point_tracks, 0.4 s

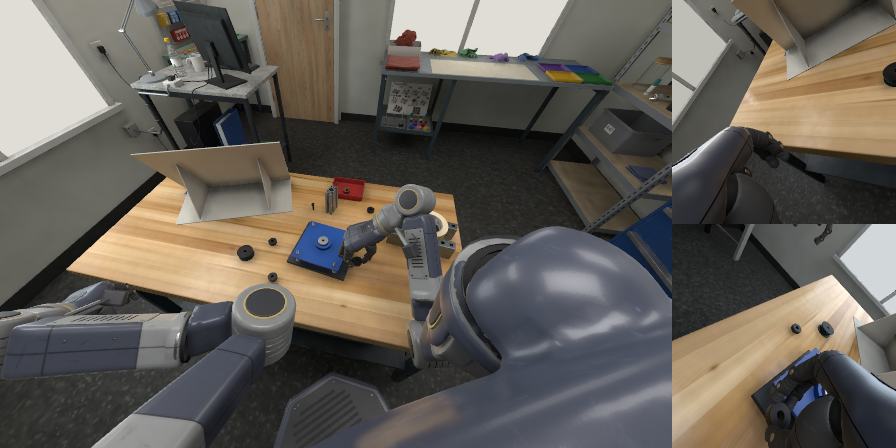R 58 101 635, 0 64 77, -100 5 -4, 20, tips 15 28 125, 25 62 126, 6 63 125, -10 41 57, -21 40 52. L -438 193 485, 0 65 76, 50 66 -56, 73, tips 15 -3 125, 24 -91 126, 6 -91 126, -10 -40 66, -21 -39 60. Base. Head -30 50. Camera 1437, 0 -65 -76
0: (359.4, 233.0, 0.543)
1: (363.2, 259.0, 0.635)
2: (348.8, 259.8, 0.634)
3: (0.015, 0.028, 0.125)
4: (0.025, 0.062, 0.126)
5: (0.006, 0.063, 0.125)
6: (-0.010, 0.041, 0.057)
7: (-0.021, 0.040, 0.052)
10: (78.8, 290.1, 0.393)
11: (127.0, 334.8, 0.459)
12: (127.6, 295.8, 0.511)
13: (0.015, -0.003, 0.125)
14: (0.024, -0.091, 0.126)
15: (0.006, -0.091, 0.126)
16: (-0.010, -0.040, 0.066)
17: (-0.021, -0.039, 0.060)
base: (0.000, 0.000, 0.000)
head: (-0.518, 0.866)

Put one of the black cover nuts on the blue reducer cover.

0: (339.5, 228.8, 0.541)
1: (342.5, 254.0, 0.637)
2: (334.7, 258.1, 0.628)
3: (0.017, 0.046, 0.119)
4: (0.022, 0.051, 0.122)
5: (0.006, 0.055, 0.122)
6: (-0.011, 0.042, 0.056)
7: (-0.021, 0.040, 0.051)
10: (78.8, 289.9, 0.394)
11: (127.0, 334.6, 0.459)
12: (127.6, 295.5, 0.511)
13: (0.015, -0.002, 0.125)
16: (-0.010, -0.041, 0.066)
